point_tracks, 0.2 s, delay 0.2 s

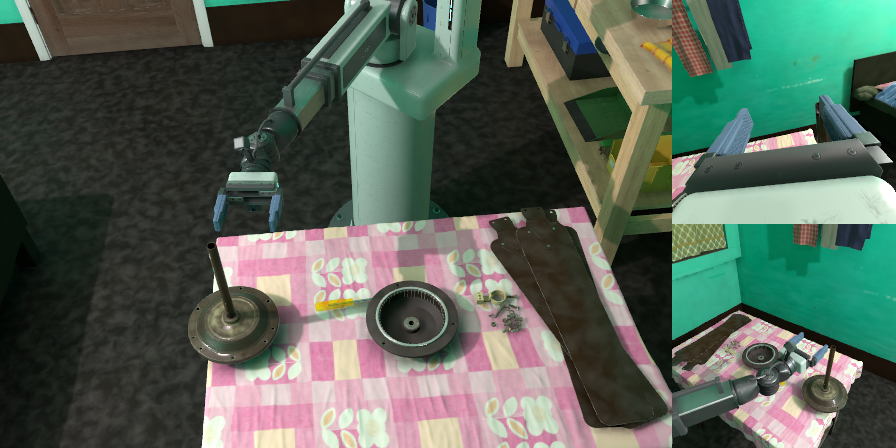R -171 -4 1299, -6 69 -72, -100 -1 8, 94. Camera 1252, -5 -68 -74
0: (253.8, 180.2, 1.386)
1: (274.3, 221.4, 1.295)
2: (214.7, 220.9, 1.304)

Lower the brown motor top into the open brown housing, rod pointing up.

0: (222.8, 177.7, 1.401)
1: (247.7, 217.7, 1.317)
2: (188.4, 221.4, 1.318)
